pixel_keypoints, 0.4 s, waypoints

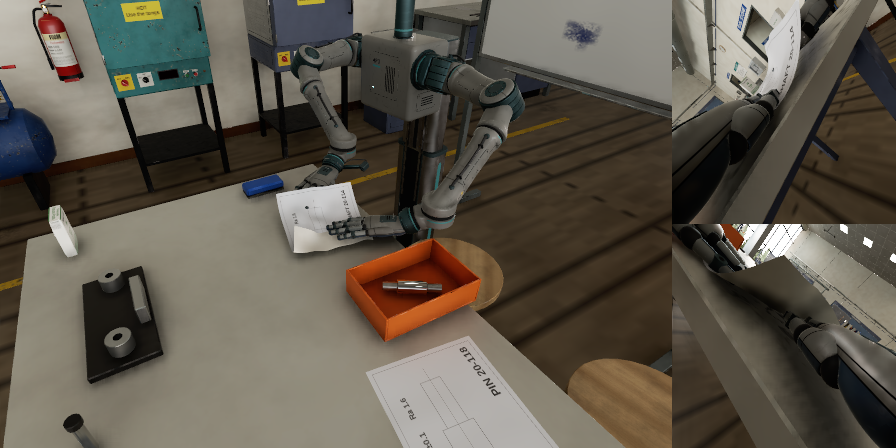R -50 -35 1157, -19 95 25, -45 14 -88, 26, tips 55 104 75, 27 140 93, 4 150 97, -18 142 92, -39 120 81. L 70 63 1039, -38 76 52, 91 41 7, 25, tips 48 -106 74, 27 -140 92, 5 -151 95, -18 -143 91, -40 -120 81. Camera 1492, -2 -81 -59

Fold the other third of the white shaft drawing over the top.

R490419500487479503477483496t500500500i500500500m500500500r500499500l500500500 L546483502533541501520533502t501501501i501502503m499502502r500500500l500501500
